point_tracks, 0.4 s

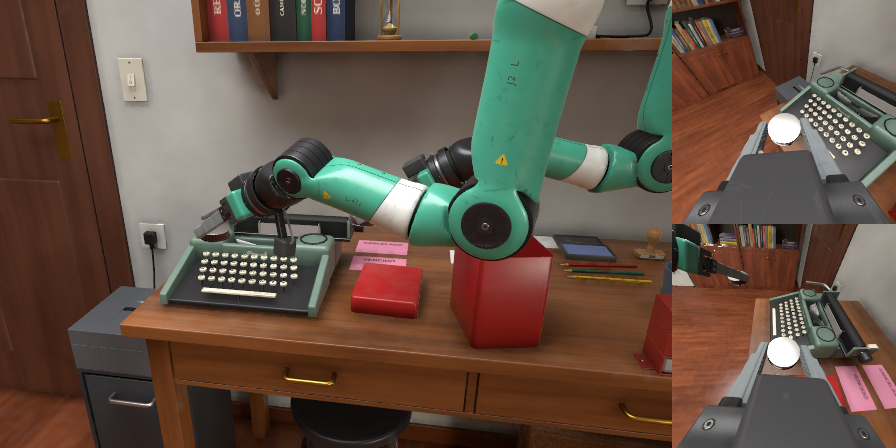R 53 -21 857, -80 42 43, 30 -34 89, 46. L -194 3 796, -63 31 71, 66 -28 70, 47. Base. Camera 497, -1 -93 -36
0: (425.8, 179.4, 0.806)
1: (360.5, 217.0, 0.827)
2: (369.7, 204.8, 0.886)
10: (253.1, 200.1, 0.710)
11: (232.0, 219.5, 0.820)
12: (197.6, 231.2, 0.773)
base: (0.000, 0.000, 0.000)

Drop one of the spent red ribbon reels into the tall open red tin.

0: (425.9, 179.3, 0.806)
1: (361.3, 215.9, 0.832)
2: (369.1, 205.5, 0.882)
10: (253.7, 199.5, 0.712)
11: (229.6, 220.2, 0.817)
12: (200.4, 230.0, 0.776)
base: (-0.049, -0.051, 0.237)
